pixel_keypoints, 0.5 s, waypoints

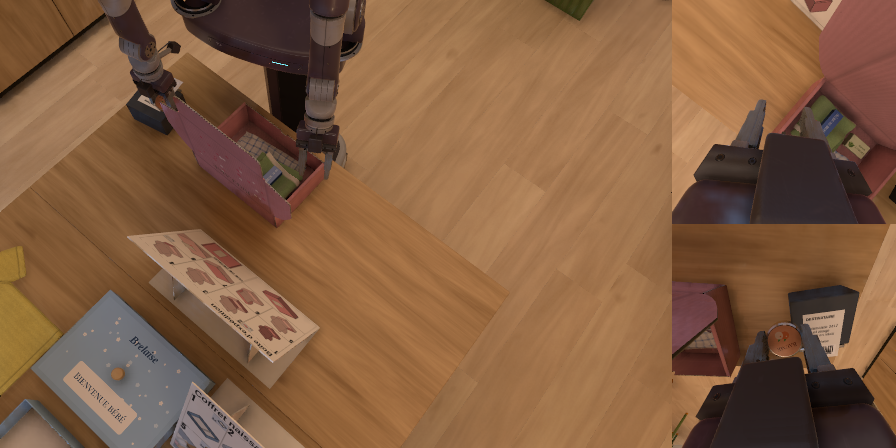R -459 -326 1408, -4 37 93, -90 -41 13, 48. L -53 -131 1301, -10 78 62, -99 -15 3, 50. Base. Camera 1355, 4 -37 -93

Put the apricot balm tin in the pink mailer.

R384311511403352513381355504 L482356500464416500492423500 B500500500
